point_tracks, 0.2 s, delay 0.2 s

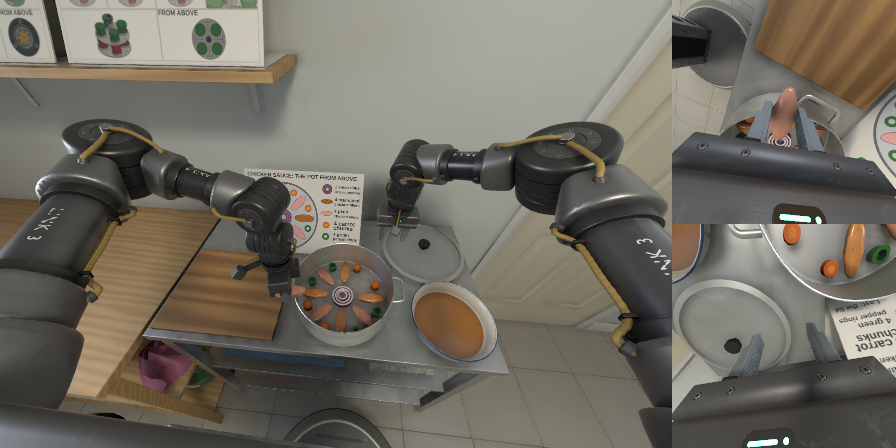R 176 40 716, 1 64 77, -100 -6 6, 60. L -131 176 591, 0 72 69, -16 -68 71, 32. Base. Camera 670, 0 -72 -70
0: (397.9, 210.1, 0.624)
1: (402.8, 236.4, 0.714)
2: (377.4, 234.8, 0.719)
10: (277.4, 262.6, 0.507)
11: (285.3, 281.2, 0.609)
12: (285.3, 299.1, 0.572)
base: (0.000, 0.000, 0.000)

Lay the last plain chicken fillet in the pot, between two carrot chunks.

0: (425.5, 212.5, 0.665)
1: (426.6, 235.3, 0.760)
2: (402.6, 233.8, 0.765)
10: (318.6, 252.8, 0.551)
11: (318.1, 273.2, 0.649)
12: (323.5, 285.9, 0.619)
